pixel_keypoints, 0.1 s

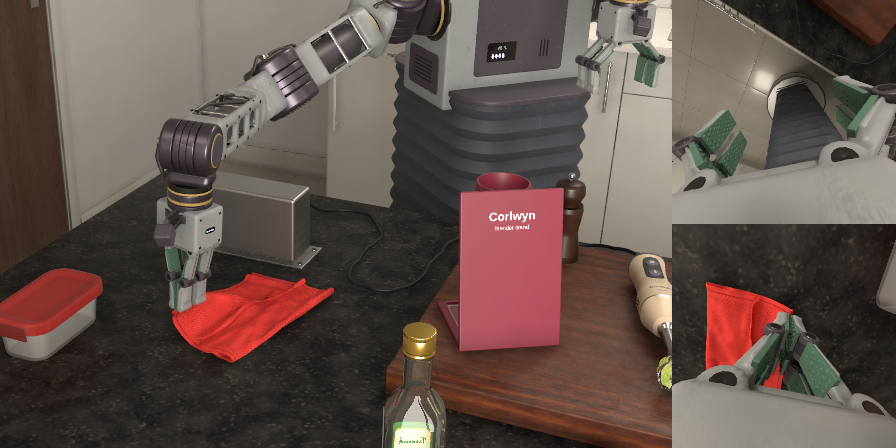R -218 104 1452, -8 91 40, -79 -30 53, 2. L 496 -242 1742, -2 91 42, -92 15 -36, 112. Camera 761, 2 -91 -41

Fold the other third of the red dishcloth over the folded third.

R378492486371605488363598486 L787194500747300500807289500
